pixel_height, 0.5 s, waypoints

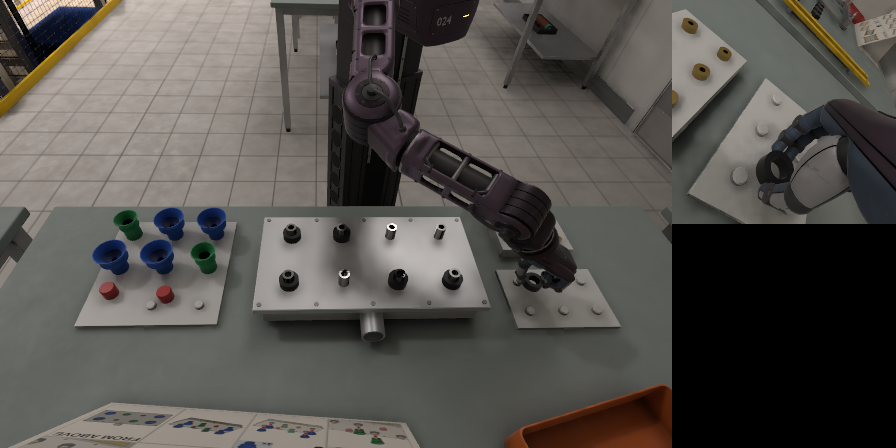R 362 537 366, 1 100 0, 100 -1 -6, 28, tips 13 19 105, 20 59 106, 6 60 105, -8 34 55, -18 33 50. Base. Camera 583, 2 74 67, 100 -3 0

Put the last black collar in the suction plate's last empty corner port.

R495237108500500500499t500500500i500500500m500499500r500500499l500500500 B500500500
